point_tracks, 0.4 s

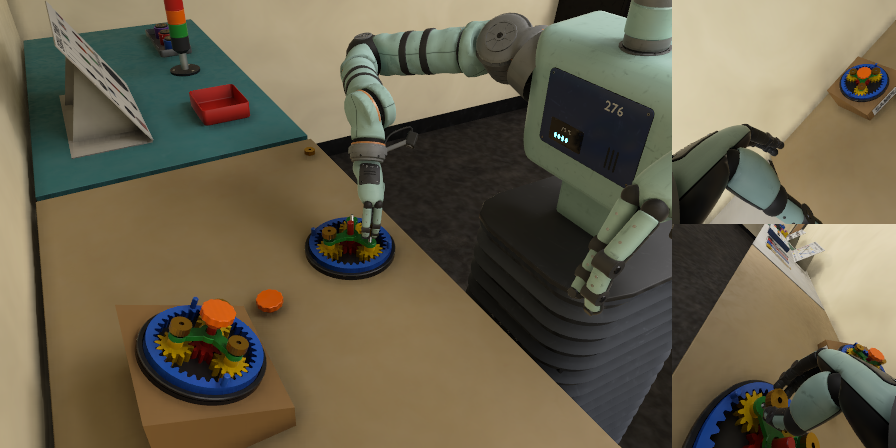R 62 6 917, -1 81 59, -7 59 -80, 19, tips 13 23 104, 18 55 105, 3 56 105. L 213 32 370, 0 80 60, 90 -26 35, 81, tips 13 10 103, 18 -89 104, 3 -90 105. Base. Camera 620, 0 -80 -60
0: (373.9, 166.6, 0.846)
1: (370.6, 219.6, 0.933)
2: (370.2, 232.9, 0.901)
3: (0.013, 0.023, 0.104)
4: (0.018, 0.055, 0.105)
5: (0.003, 0.056, 0.105)
10: (708.4, 110.6, 0.299)
11: (683.4, 248.8, 0.388)
12: (584.2, 290.2, 0.353)
13: (0.013, 0.010, 0.103)
14: (0.018, -0.089, 0.104)
15: (0.003, -0.090, 0.105)
base: (0.000, 0.000, 0.000)

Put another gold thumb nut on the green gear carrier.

0: (376.6, 170.7, 0.850)
1: (370.8, 225.9, 0.930)
2: (370.5, 234.1, 0.910)
3: (0.014, 0.033, 0.101)
4: (0.018, 0.049, 0.103)
5: (0.003, 0.052, 0.103)
10: (708.7, 110.8, 0.299)
11: (683.4, 248.8, 0.388)
12: (584.1, 290.2, 0.353)
